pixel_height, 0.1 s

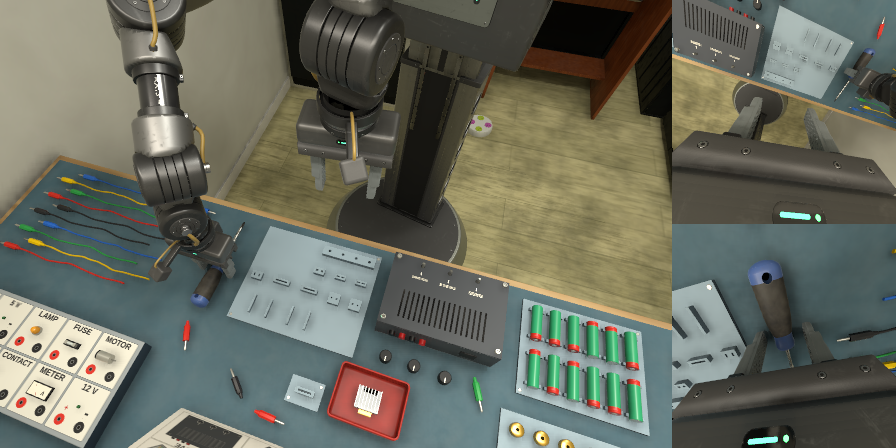R -251 701 333, 0 100 0, -95 0 32, 51. L 7 419 323, -2 100 2, -98 -2 20, 60. Base. Camera 719, -1 85 53, 100 2 0

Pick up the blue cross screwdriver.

R216266018500500500460 L345183300 B500500500
